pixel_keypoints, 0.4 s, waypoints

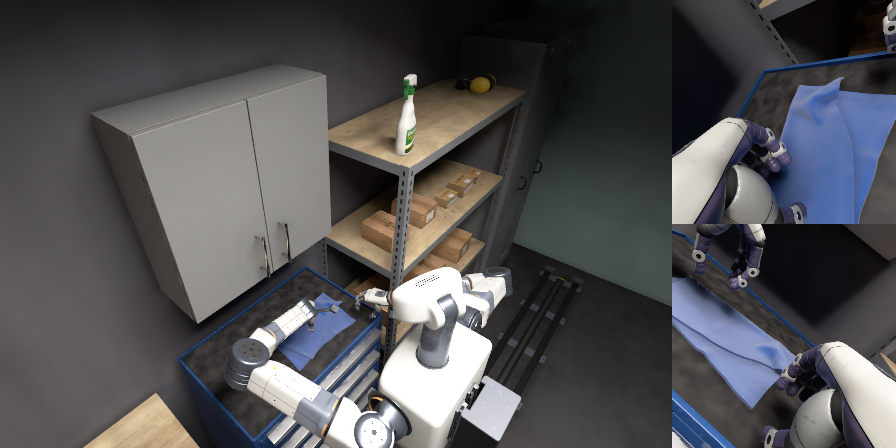R 116 349 1530, -32 69 65, -83 -53 15, 41, tips 15 19 124, 21 74 126, 4 75 126, -12 75 122, -27 77 109. L -95 375 1452, 3 79 61, 12 61 -79, 41, tips 15 -19 124, 21 -75 125, 4 -75 125, -12 -75 122, -27 -77 110. Base. Camera 1252, -2 -81 -59

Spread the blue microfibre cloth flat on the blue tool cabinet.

R523597505526633498511618510t500500500i500500500m500500500r500500500l500500500 L464637471471681470463659473t500500500l500500500 B500500500
